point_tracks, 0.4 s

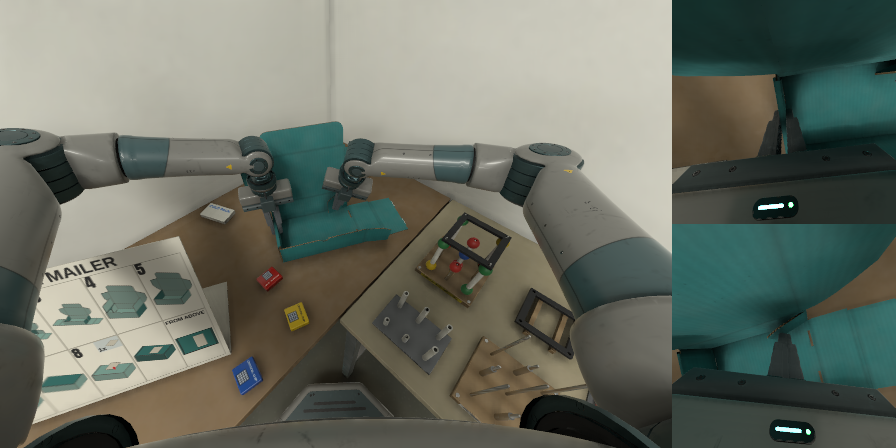R 1 -61 797, -21 34 91, 96 25 13, 0. L -181 14 741, 0 64 77, 96 -23 18, 9. Base. Head -2 50. Camera 624, 0 -64 -77
0: (344.4, 186.7, 0.687)
1: (332.4, 203.5, 0.795)
2: (338.3, 205.1, 0.798)
10: (267.3, 199.8, 0.648)
11: (280.5, 226.7, 0.744)
12: (271.0, 228.8, 0.738)
base: (0.000, 0.000, 0.000)
head: (-0.036, 0.872)

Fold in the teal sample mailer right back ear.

0: (343.7, 186.5, 0.688)
1: (331.9, 203.2, 0.797)
2: (337.7, 204.7, 0.800)
10: (267.4, 200.0, 0.649)
11: (280.2, 227.0, 0.744)
12: (271.5, 229.0, 0.739)
